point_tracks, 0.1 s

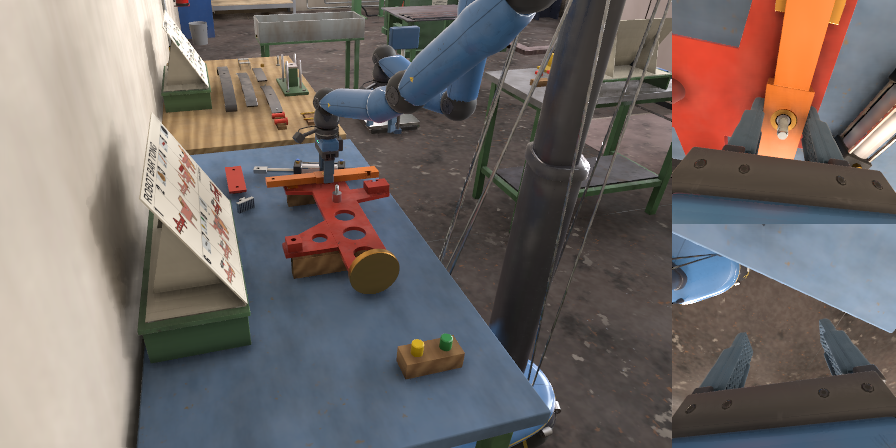R 150 -334 1682, -1 85 53, -75 -35 55, 78. L -29 -147 1494, -2 87 50, -26 -49 83, 44. Base. Camera 765, 0 -84 -54
0: (381.5, 88.9, 1.618)
1: (391.4, 127.6, 1.655)
2: (368.0, 120.6, 1.709)
10: (325.6, 136.0, 1.434)
11: (322.8, 169.9, 1.521)
12: (328.0, 178.5, 1.468)
base: (0.000, 0.000, 0.000)

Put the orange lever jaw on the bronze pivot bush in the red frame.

0: (381.7, 88.8, 1.618)
1: (391.6, 127.6, 1.655)
2: (368.2, 120.5, 1.709)
10: (325.8, 135.3, 1.434)
11: (323.4, 170.2, 1.515)
12: (327.8, 177.2, 1.470)
